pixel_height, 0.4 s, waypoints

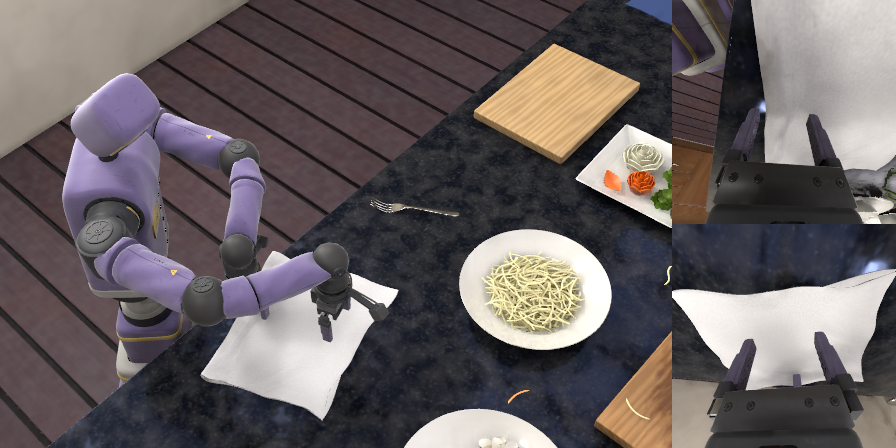R -85 1353 935, 0 100 0, -43 0 -90, 68. L -261 1406 1008, 0 100 0, 90 0 -44, 55. Camera 1440, -5 75 65, 100 6 0

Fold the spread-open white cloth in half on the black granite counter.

R336319087 L249311016500499499479
